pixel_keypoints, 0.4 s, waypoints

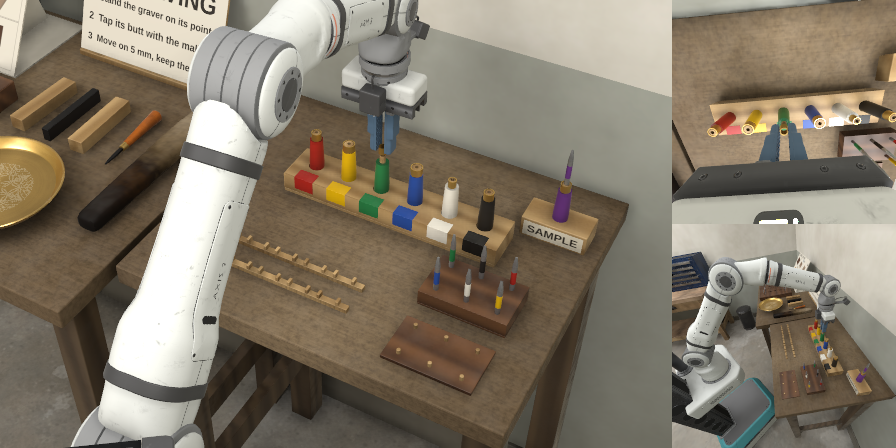R 68 -118 1481, 2 74 67, 87 32 -38, 11. Base. Camera 1039, -1 -74 -68

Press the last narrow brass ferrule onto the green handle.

R548284505539383504551390507 B499500500
